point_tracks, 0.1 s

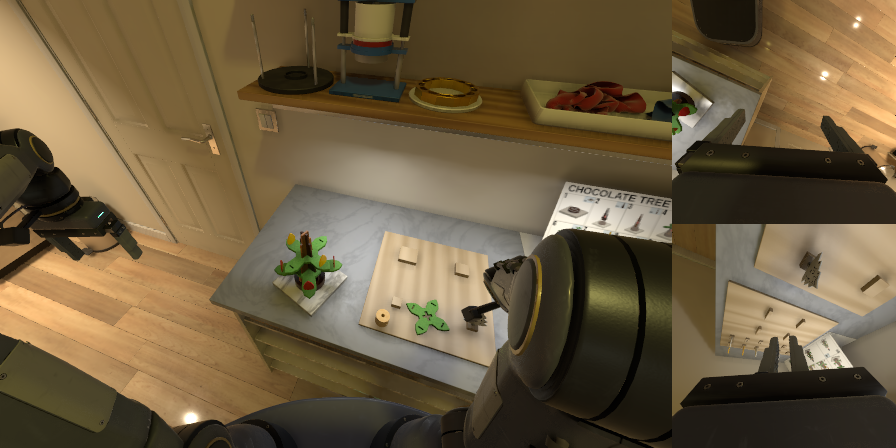R 407 201 564, 55 49 67, -22 -69 68, 14. L -474 60 536, 0 71 71, -100 2 -2, 110. Base. Camera 1586, 0 -70 -71
0: (518.8, 299.9, 0.483)
1: (529.0, 323.5, 0.552)
2: (517.6, 308.5, 0.575)
10: (61.4, 208.5, 0.451)
11: (72.7, 252.5, 0.535)
12: (136.8, 251.3, 0.538)
base: (0.000, 0.000, 0.000)

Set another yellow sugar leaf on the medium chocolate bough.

0: (541.2, 307.3, 0.482)
1: (551.8, 333.9, 0.545)
2: (538.1, 315.3, 0.573)
10: (61.5, 208.5, 0.451)
11: (72.6, 252.5, 0.535)
12: (136.8, 251.3, 0.538)
